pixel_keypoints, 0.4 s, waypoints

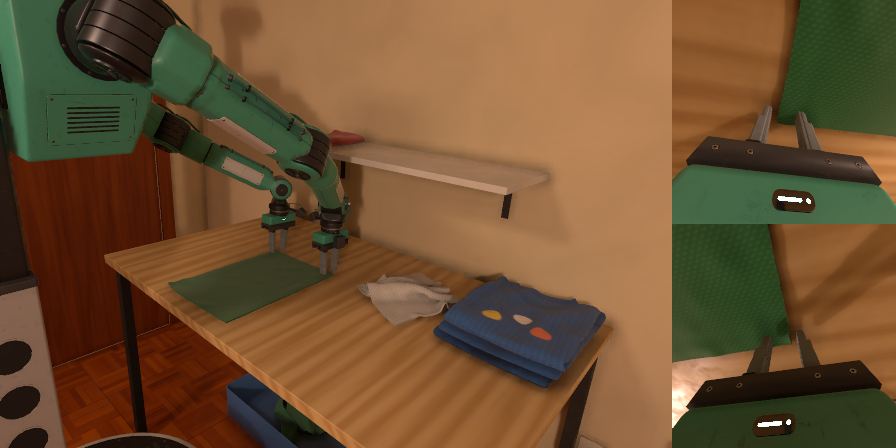R -22 135 1370, -7 96 28, 67 -16 72, 36. L -198 80 1522, -8 96 28, -67 16 -73, 36. Base. Camera 584, 4 -95 -32

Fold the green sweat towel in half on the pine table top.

R494512503485571502498564502 L444486502435539502447534502 B500500500
